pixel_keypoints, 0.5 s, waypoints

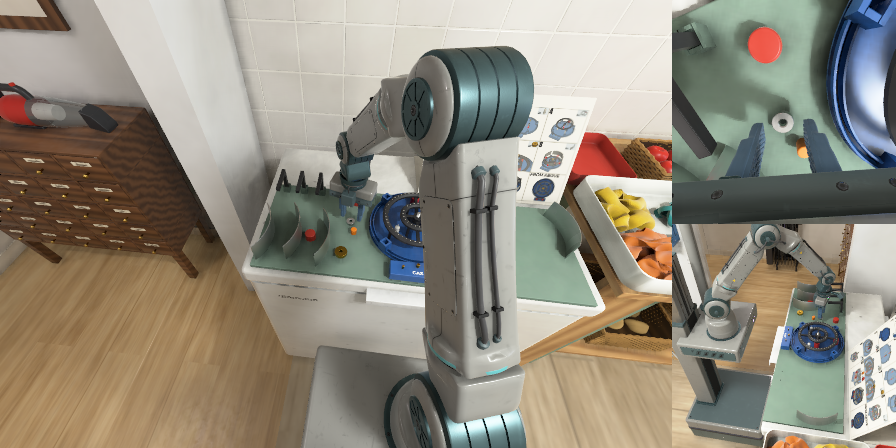R 43 -28 801, 0 62 78, 93 30 -24, 37. Base. Camera 660, 0 -62 -78

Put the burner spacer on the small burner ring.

R516447525504488522523497523 B500500500
